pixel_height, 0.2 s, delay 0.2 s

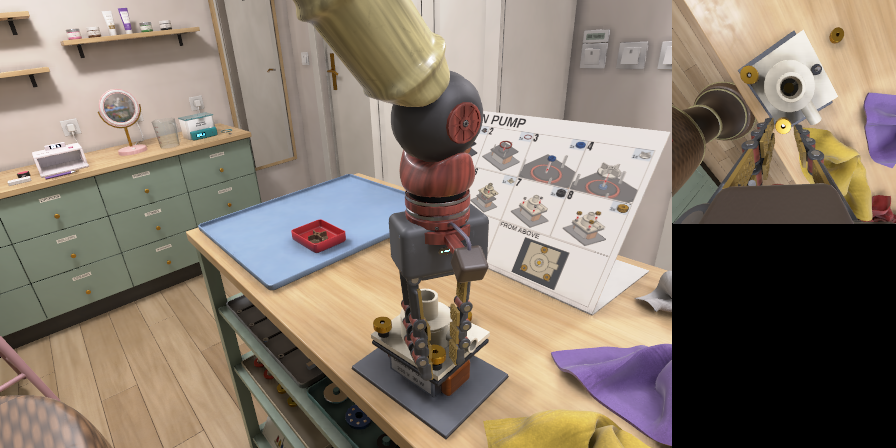R 85 365 404, 1 100 0, 98 -1 18, 32. Camera 466, -4 42 91, 99 11 0

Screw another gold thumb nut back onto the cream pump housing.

R442346102499395499486
